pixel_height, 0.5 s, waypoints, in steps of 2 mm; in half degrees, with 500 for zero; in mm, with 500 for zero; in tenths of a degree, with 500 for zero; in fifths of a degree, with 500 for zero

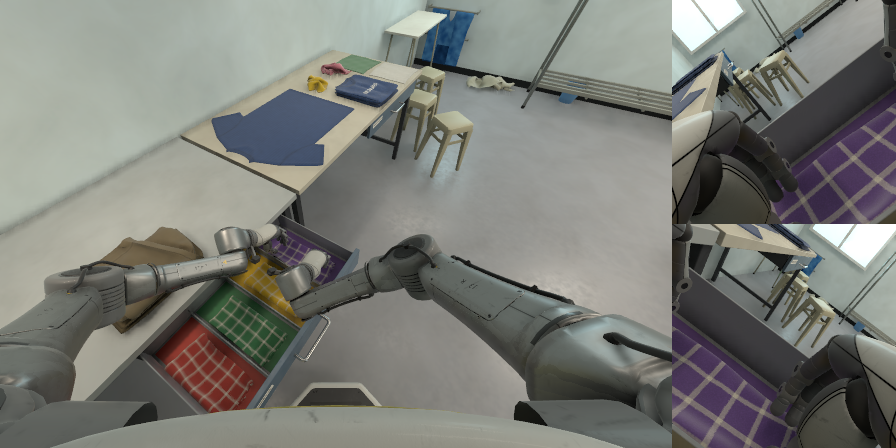R -73 807 433, 4 98 17, 45 -17 88, 26, tips 15 30 134, 24 72 135, 6 72 135, -11 72 131. L -217 810 527, 13 99 12, -59 17 -79, 26, tips 15 -29 134, 25 -72 136, 7 -72 135, -11 -73 132. Base. Head 0 52. Camera 1552, 0 79 62, 100 0 0

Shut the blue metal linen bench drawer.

R313266378498500501501t500500500i500500500m500501501r500500500 L277244377498500500500t500500500i500500499m500501500r500500500 B500500500
